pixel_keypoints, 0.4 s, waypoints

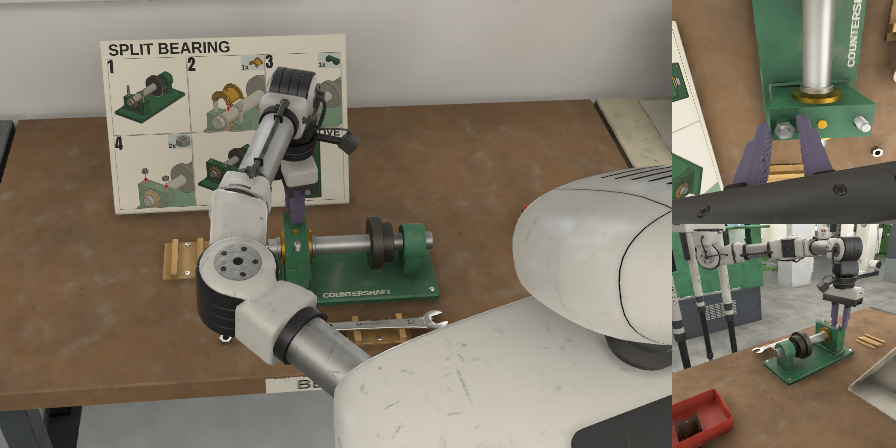R -67 -25 1355, -3 73 68, 27 66 -70, 26. Camera 1908, 3 -73 -68

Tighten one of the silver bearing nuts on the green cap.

R457389500444471492470482507
